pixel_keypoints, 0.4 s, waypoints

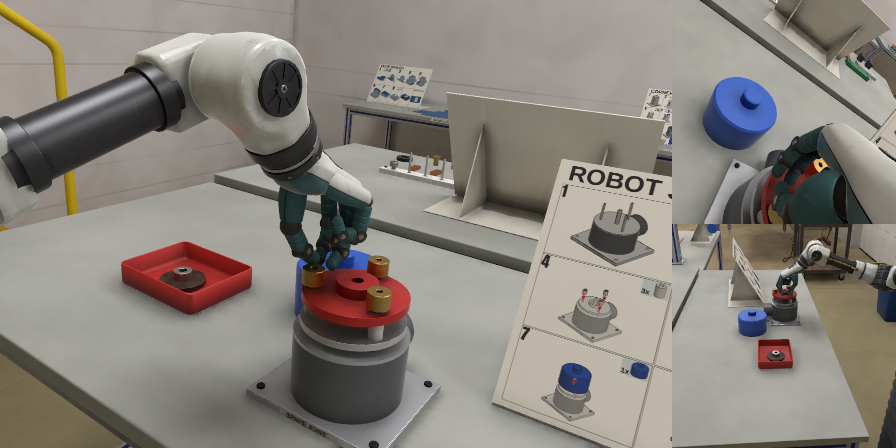R -25 40 585, -7 93 36, 65 -23 72, 4, tips 17 49 117, 24 68 125, 6 68 125, -10 40 66, -21 39 59. Base. Camera 387, 8 -94 -33

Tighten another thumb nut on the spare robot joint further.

R482361462448545424500518495t485446505i500500500m500499500r500500499l500500500 B500500497
